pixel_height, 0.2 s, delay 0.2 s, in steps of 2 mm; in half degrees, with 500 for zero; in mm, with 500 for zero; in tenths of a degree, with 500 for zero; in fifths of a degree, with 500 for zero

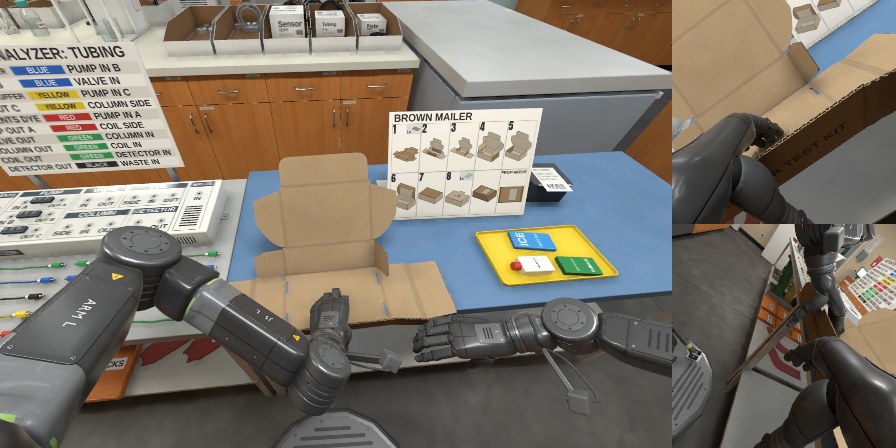R 222 588 170, -24 97 2, -97 -24 8, 96, tips 15 -12 123, 21 104 125, 4 106 126, -13 107 122, -28 104 102. L 17 592 241, 13 97 19, 1 19 -98, 96, tips 15 13 123, 21 -106 124, 4 -107 125, -12 -107 122, -28 -103 103. Base. Head -3 46. Camera 1398, 0 74 68, 100 0 0

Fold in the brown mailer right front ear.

R442348406500500500500t500500501i500502500m500500500r500500500l500500500 L342327398494501500493t500500501i500500500m500513503r500500500l500499499 E499500
